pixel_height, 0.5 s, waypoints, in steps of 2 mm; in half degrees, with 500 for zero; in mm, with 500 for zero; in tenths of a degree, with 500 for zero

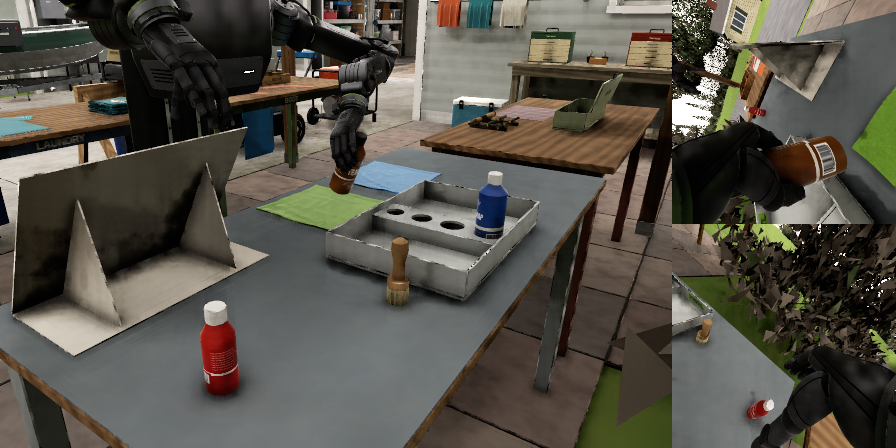R -180 120 679, 0 100 0, 82 0 -58, 81, tips 13 -10 103, 18 89 104, 3 89 105, -11 90 102, -24 88 86. L 36 296 1088, 32 92 -21, 60 -3 80, 39, tips 14 -16 105, 17 -69 105, 3 -66 105, -10 -62 102, -22 -62 92. Base. Camera 1260, 0 37 93, 100 0 0

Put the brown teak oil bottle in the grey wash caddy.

R199115570500500500500 L378163483483496481485t502459482i500529493m501513497r500503499l499500500 B500500500
